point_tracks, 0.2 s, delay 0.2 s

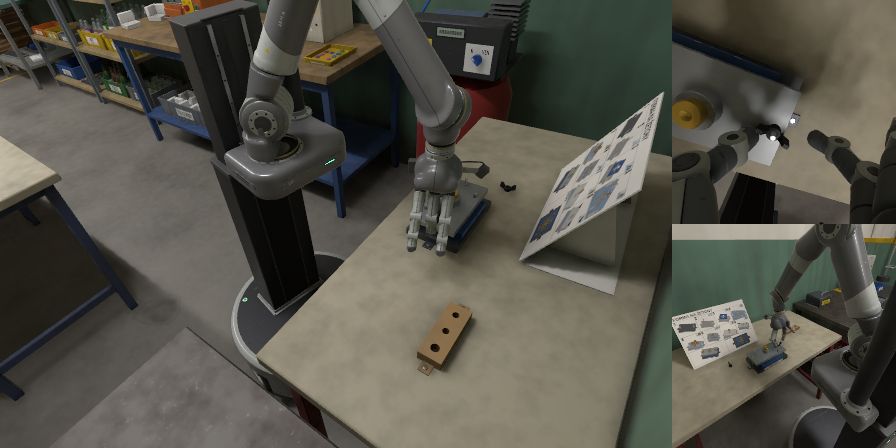R 235 -19 947, 11 74 66, -33 65 -68, 55, tips 0 -41 176, 30 119 162, 0 37 178, -30 124 157. Base. Camera 725, -10 -74 -66
0: (437.1, 173.5, 0.868)
1: (436.5, 205.4, 0.972)
2: (431.3, 225.5, 0.921)
3: (0.000, -0.041, 0.176)
4: (0.030, 0.119, 0.162)
5: (0.000, 0.037, 0.178)
6: (-0.030, 0.124, 0.157)
base: (0.000, 0.000, 0.000)

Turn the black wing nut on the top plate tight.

0: (437.4, 172.2, 0.872)
1: (435.5, 206.2, 0.971)
2: (433.1, 221.8, 0.930)
4: (0.030, 0.124, 0.156)
5: (0.000, 0.019, 0.178)
6: (-0.030, 0.124, 0.158)
